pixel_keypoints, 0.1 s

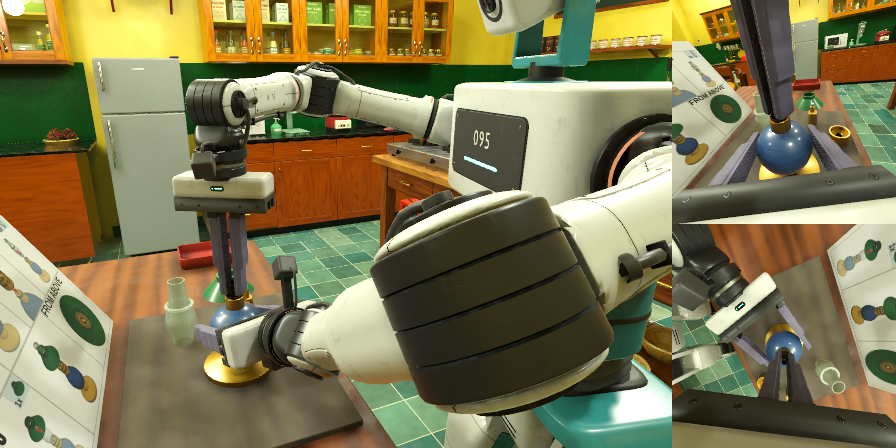R -152 90 649, 1 95 31, -99 -3 14, 11. L -164 154 686, -57 10 82, 79 -20 58, 85. Base. Camera 435, -1 -95 -31

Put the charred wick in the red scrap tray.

R390467497405584498388583497 L428657500422630497366660504 B500500500
